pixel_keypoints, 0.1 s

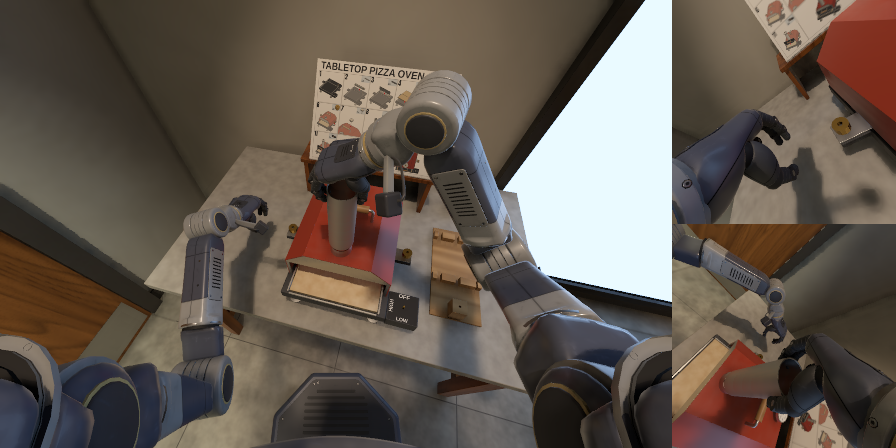R 8 -53 486, 7 37 93, -97 -20 15, 51, tips 15 9 124, 24 76 125, 6 75 125, -10 42 56, -22 41 51. L -232 -11 777, 4 42 91, -17 90 -40, 39, tips 15 -20 124, 24 -74 125, 6 -74 125, -10 -41 66, -21 -39 59. Base. Head 0 53. Camera 762, 0 -59 -80

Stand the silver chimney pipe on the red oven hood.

R499403510517463510489455505t502535494i498483497m499484495r500500500l500500501 L409464499420505502425483497t500500500i500500500m500501500r500500499l500500500 E500500
